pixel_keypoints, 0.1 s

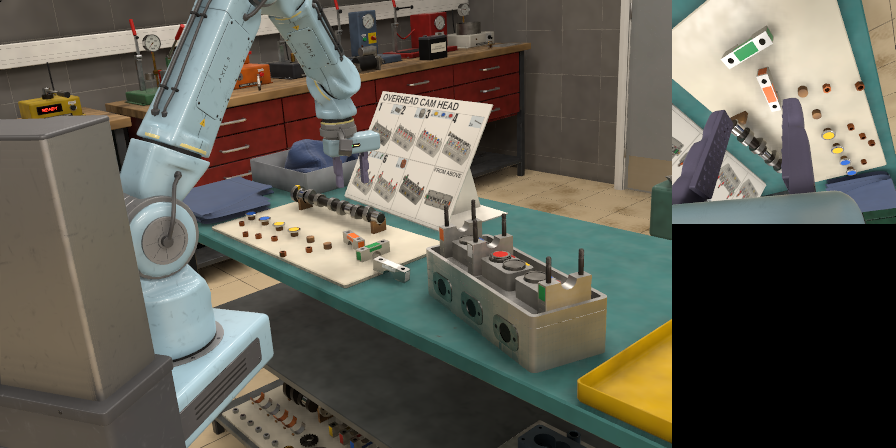R 13 -85 1360, 9 94 32, -93 19 -30, 41. Base. Camera 535, -9 -94 -32

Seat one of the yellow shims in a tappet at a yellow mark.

R484347532504431531476439532 B500500500
